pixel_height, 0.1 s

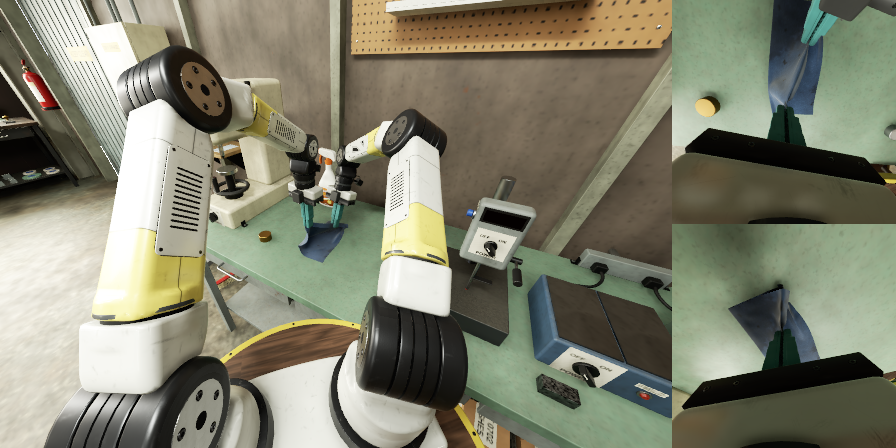R -5 520 744, -20 95 -23, 76 0 -65, 2. L -97 452 652, 0 100 0, 80 0 -61, 3. Camera 569, 0 57 82, 100 0 0

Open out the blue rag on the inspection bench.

R331214079513497489498 L304222115500500500503
